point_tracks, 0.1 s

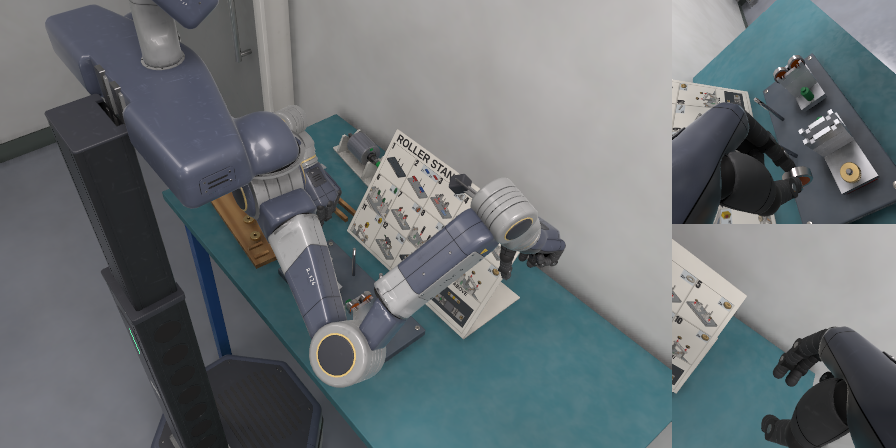R 305 69 1000, 0 70 72, 79 -43 42, 37, tips 15 21 124, 24 73 125, 6 73 125, -10 41 66, -22 39 60. L -44 -4 1365, 0 71 71, -63 -55 55, 0, tips 15 -35 125, 16 -55 126, 7 -45 63, -10 -42 56, -22 -42 51. Base. Camera 1130, 0 -70 -71
0: (533.6, 213.3, 0.914)
1: (505.0, 271.9, 0.988)
2: (527.5, 256.2, 1.012)
3: (0.015, 0.021, 0.124)
4: (0.024, 0.073, 0.125)
5: (0.006, 0.073, 0.125)
6: (-0.010, 0.041, 0.066)
7: (-0.022, 0.039, 0.060)
10: (314.5, 181.8, 1.281)
11: (313.3, 218.9, 1.371)
12: (318.6, 223.6, 1.360)
13: (0.015, -0.035, 0.125)
14: (0.016, -0.055, 0.126)
15: (0.007, -0.045, 0.063)
16: (-0.010, -0.042, 0.056)
17: (-0.022, -0.042, 0.051)
base: (0.000, 0.000, 0.000)

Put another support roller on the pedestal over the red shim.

0: (533.4, 213.2, 0.914)
1: (504.8, 271.8, 0.988)
2: (527.5, 256.0, 1.012)
5: (0.007, 0.072, 0.125)
7: (-0.021, 0.039, 0.060)
10: (322.0, 194.1, 1.244)
11: (320.6, 231.4, 1.335)
12: (326.2, 236.3, 1.324)
13: (0.017, -0.048, 0.121)
14: (0.018, -0.042, 0.122)
15: (0.007, -0.044, 0.064)
17: (-0.021, -0.041, 0.052)
